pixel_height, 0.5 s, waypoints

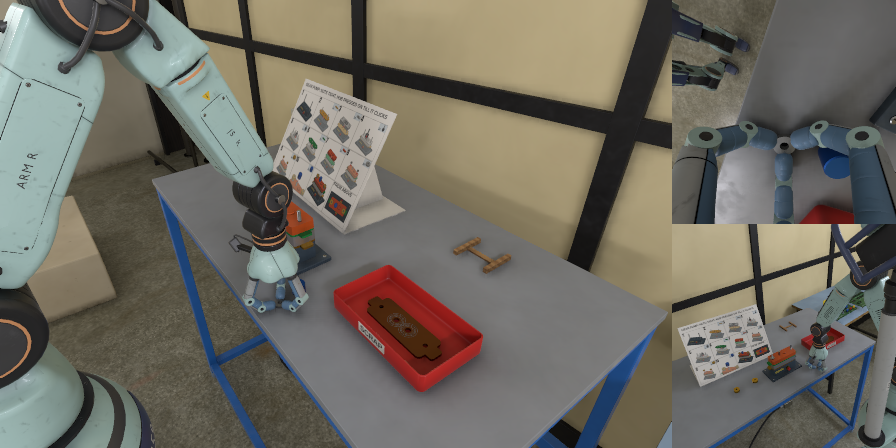R -132 570 615, 0 100 0, 87 0 48, 17, tips 0 -16 131, 14 8 131, -14 8 131. Base. Camera 568, -2 53 85, 100 4 0

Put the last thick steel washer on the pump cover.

R278303002500500500485t500500500i496498498m504498498 B500500500
